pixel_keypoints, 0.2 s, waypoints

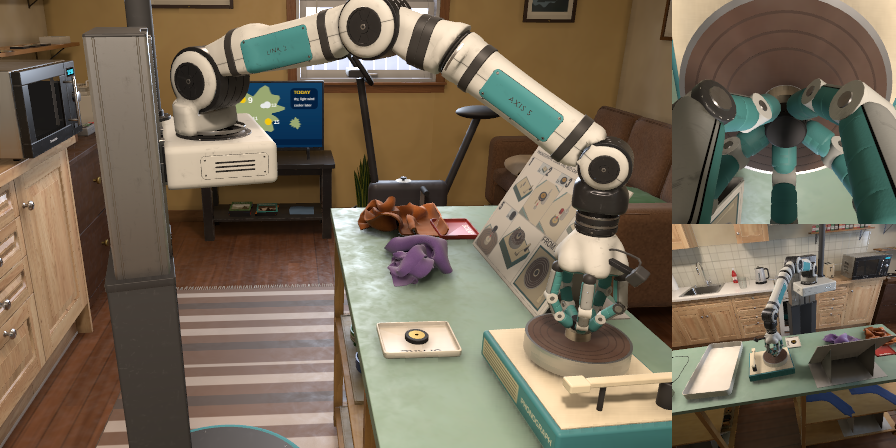R 385 150 941, -1 94 34, -78 -22 59, 20, tips 0 -18 145, 18 -7 145, 12 15 145, -10 15 145, -16 -5 145. Base. Camera 573, 1 -94 -33

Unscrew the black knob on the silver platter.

R753533499754645501731634498t500499500m500501500r499500500l499500500 B500500500
